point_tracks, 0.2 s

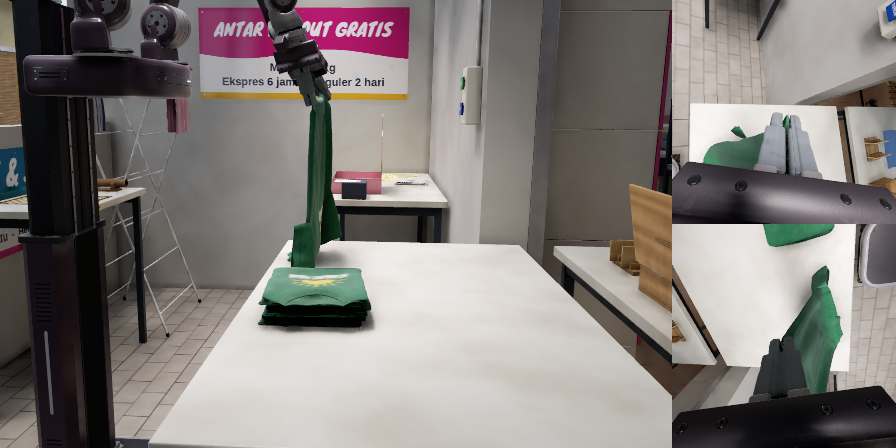R -57 -278 1413, 28 93 26, -96 25 13, 3. L -30 -353 1733, 46 62 64, 89 -29 -35, 6. Base. Camera 400, 1 -98 -18
0: (293.7, 45.4, 1.382)
1: (314.2, 97.5, 1.412)
2: (304.6, 100.3, 1.415)
10: (302.4, 60.5, 1.657)
11: (328.2, 92.8, 1.729)
12: (319.7, 96.4, 1.738)
base: (0.000, 0.000, 0.000)

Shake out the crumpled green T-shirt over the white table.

0: (302.8, 51.2, 1.384)
1: (321.6, 103.7, 1.413)
2: (313.0, 106.0, 1.415)
10: (308.9, 65.7, 1.658)
11: (334.1, 97.9, 1.730)
12: (326.5, 101.1, 1.739)
